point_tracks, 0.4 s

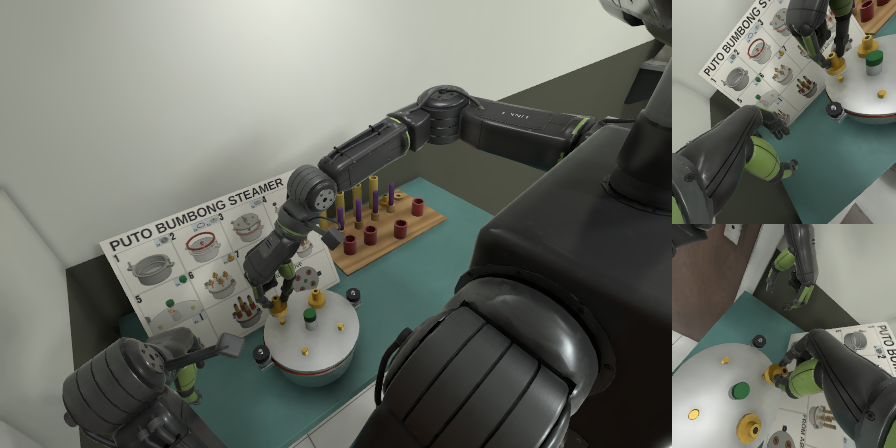R -110 140 627, 6 79 62, -86 35 -36, 3, tips 15 35 124, 15 61 125, 7 45 63, -10 43 56, -22 42 51. L -218 240 521, 6 78 62, 35 57 -75, 41, tips 15 -19 124, 23 -75 125, 6 -75 125, -10 -40 66, -22 -39 60. Base. Camera 1470, -6 -78 -62
0: (263.4, 251.2, 0.553)
1: (281.7, 295.9, 0.631)
2: (270.0, 301.4, 0.623)
3: (0.015, 0.035, 0.124)
4: (0.015, 0.061, 0.125)
5: (0.007, 0.045, 0.063)
6: (-0.010, 0.043, 0.056)
7: (-0.022, 0.042, 0.051)
10: (165.2, 333.5, 0.447)
11: (194.5, 397.4, 0.498)
12: (193.0, 361.6, 0.544)
13: (0.015, -0.019, 0.124)
14: (0.023, -0.075, 0.125)
15: (0.006, -0.075, 0.125)
16: (-0.010, -0.040, 0.066)
17: (-0.022, -0.039, 0.060)
base: (0.000, 0.000, 0.000)

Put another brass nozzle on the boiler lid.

0: (265.9, 259.1, 0.565)
1: (282.6, 302.5, 0.643)
2: (272.8, 307.1, 0.636)
3: (0.016, 0.044, 0.121)
4: (0.017, 0.051, 0.122)
10: (165.5, 333.1, 0.447)
11: (194.7, 397.2, 0.498)
12: (193.2, 361.3, 0.544)
14: (0.023, -0.074, 0.125)
17: (-0.021, -0.039, 0.060)
